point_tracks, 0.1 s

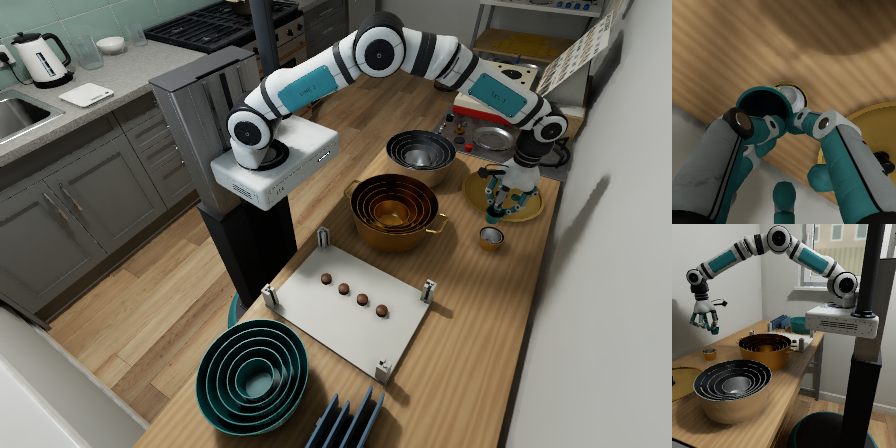R 454 -48 929, -5 71 71, 73 -46 51, 29, tips 0 -13 146, 14 -4 147, 16 22 108, -16 22 108, -15 -4 147. Base. Camera 835, -3 -67 -74
0: (518.9, 169.9, 0.844)
1: (495.6, 209.3, 0.916)
2: (504.1, 201.7, 0.941)
3: (0.000, -0.013, 0.146)
4: (0.014, -0.004, 0.147)
5: (0.016, 0.022, 0.108)
6: (-0.016, 0.022, 0.108)
7: (-0.015, -0.004, 0.147)
base: (0.000, 0.000, 0.000)

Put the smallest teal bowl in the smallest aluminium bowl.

0: (523.4, 174.6, 0.879)
1: (501.9, 211.2, 0.955)
2: (507.3, 206.2, 0.972)
3: (0.000, 0.002, 0.137)
4: (0.012, -0.013, 0.147)
5: (0.016, 0.022, 0.109)
7: (-0.013, -0.015, 0.147)
